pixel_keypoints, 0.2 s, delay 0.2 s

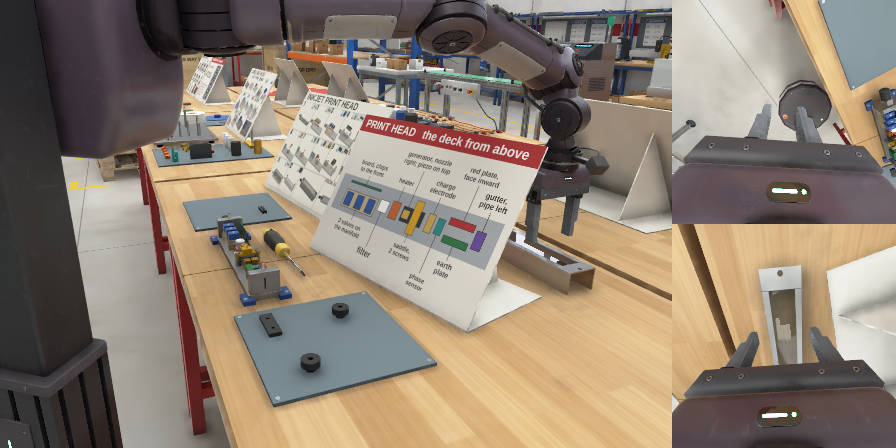R 390 14 980, 1 94 34, -92 14 -36, 74. L -507 -176 1209, 0 94 34, 96 9 -26, 36. Base. Camera 1329, 0 -94 -34

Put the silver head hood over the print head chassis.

R718414505 L268301500286383500265381500 B500500500
